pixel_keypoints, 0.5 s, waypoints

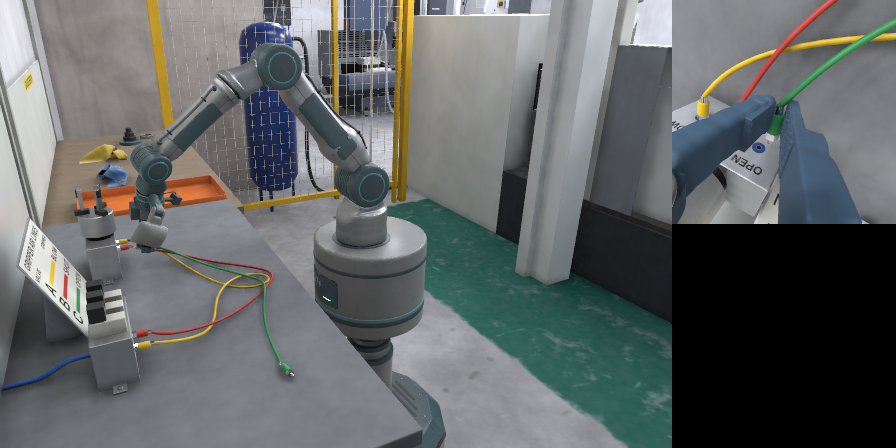R -489 59 1328, -23 81 54, 45 58 -68, 10. Base. Camera 618, -1 -93 -38

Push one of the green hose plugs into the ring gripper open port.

R301487504305538505306546510 B500500500
